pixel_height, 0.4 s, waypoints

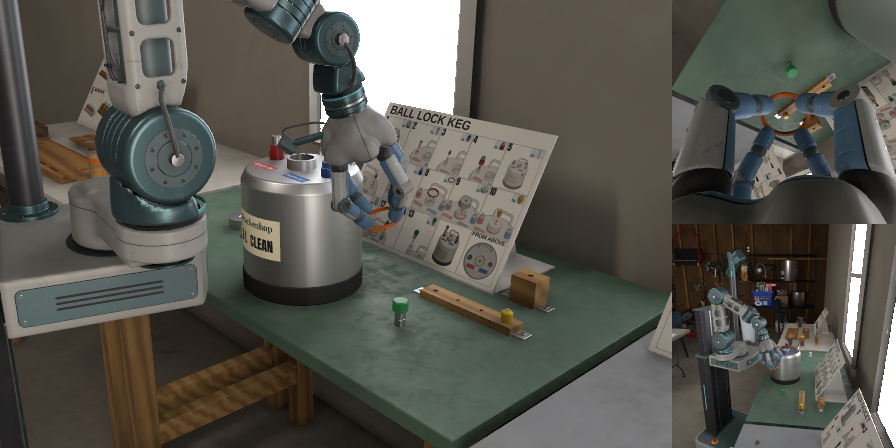R 66 341 1012, 30 94 14, 68 -32 66, 41, tips 0 -29 156, 31 0 156, 0 32 156, -29 0 156. Base. Camera 554, 0 34 94, 100 -1 0

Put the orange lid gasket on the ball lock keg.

R327141289497447501485t500508497i486500494m500487495r513500495 B500500500
